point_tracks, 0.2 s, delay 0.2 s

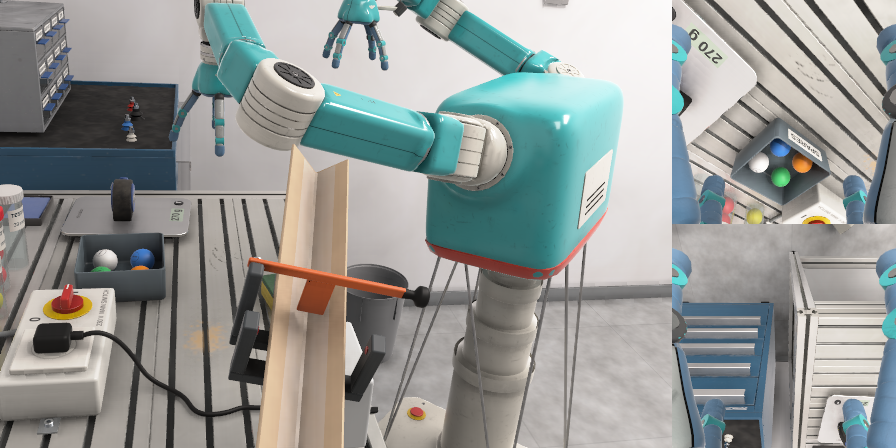R 40 -348 1432, -8 91 41, -55 30 -78, 126, tips 0 -73 123, 72 0 123, 0 72 123, -72 0 123. L -202 -150 1161, -8 91 41, 98 -1 21, 126, tips 0 73 123, 73 0 123, 0 -73 123, -73 0 123. Camera 558, 8 -91 -41
0: (359.2, -1.6, 1.382)
1: (371.6, 54.0, 1.488)
2: (334.7, 62.0, 1.375)
3: (0.000, -0.073, 0.123)
4: (0.072, 0.000, 0.123)
5: (0.000, 0.072, 0.123)
6: (-0.072, 0.000, 0.123)
10: (217.7, 64.5, 1.112)
11: (259.6, 135.8, 1.177)
12: (172.9, 134.1, 1.146)
13: (0.000, 0.073, 0.123)
14: (0.073, 0.000, 0.123)
15: (0.000, -0.073, 0.123)
16: (-0.073, 0.000, 0.123)

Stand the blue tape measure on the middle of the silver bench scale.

0: (359.3, -1.6, 1.382)
1: (371.6, 54.0, 1.488)
2: (334.7, 62.0, 1.375)
10: (225.2, 65.1, 1.109)
11: (267.2, 136.4, 1.174)
12: (180.5, 135.0, 1.143)
13: (0.000, 0.072, 0.123)
16: (-0.072, 0.000, 0.123)
